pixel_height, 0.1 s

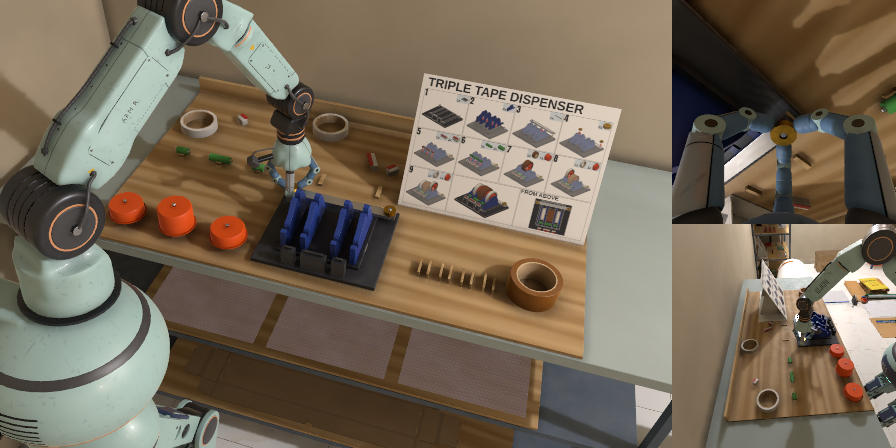R -67 993 1145, 0 100 0, 2 0 100, 25, tips 0 -21 133, 17 10 133, -17 10 132. Base. Camera 1035, 2 69 72, 100 -3 0

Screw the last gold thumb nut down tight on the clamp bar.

R291189042500514500499t500498500i501500500m503498500 B500500500
